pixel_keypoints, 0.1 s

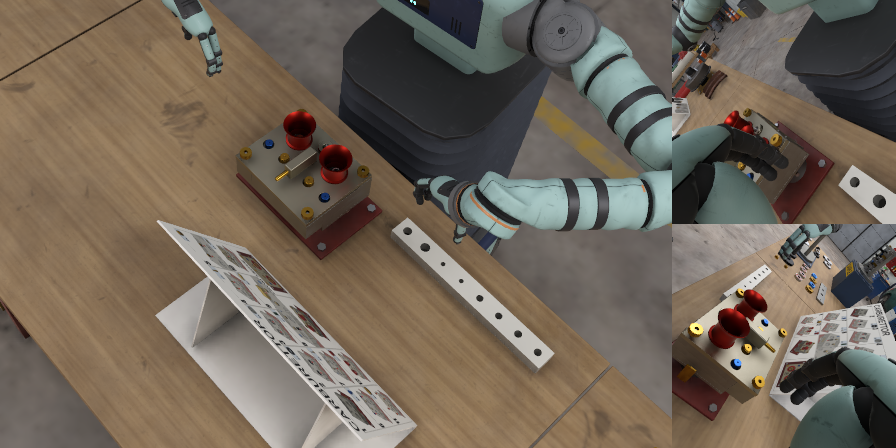R -218 -281 1425, -6 51 86, 57 72 -39, 72, tips 13 -3 104, 18 82 105, 3 82 105. L 161 -11 1342, -6 51 86, 53 74 -41, 72, tips 12 3 104, 18 -82 105, 3 -81 105. Base. Camera 2143, 6 -50 -86

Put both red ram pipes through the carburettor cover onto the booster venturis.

done
